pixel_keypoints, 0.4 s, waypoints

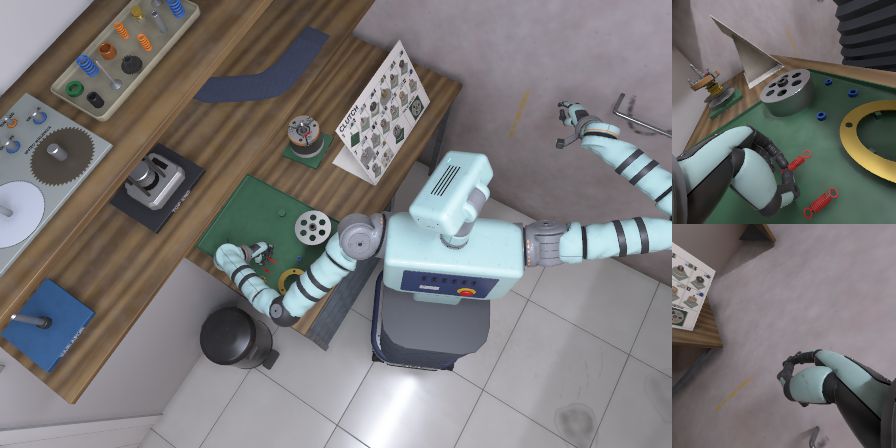R 661 -294 1321, 9 9 99, 1 -100 9, 0, tips 28 65 80, 24 92 102, 4 34 54. L -237 123 1608, 26 51 82, -51 79 -33, 0, tips 15 -30 90, 15 -47 92, 5 -36 58. Base. Camera 2351, -8 -35 -93

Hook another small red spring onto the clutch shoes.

R744326500726352500726342500t500500500i500500500m500500500 L428456494439491492443481495t500499500i500501500m500500501 B500500500
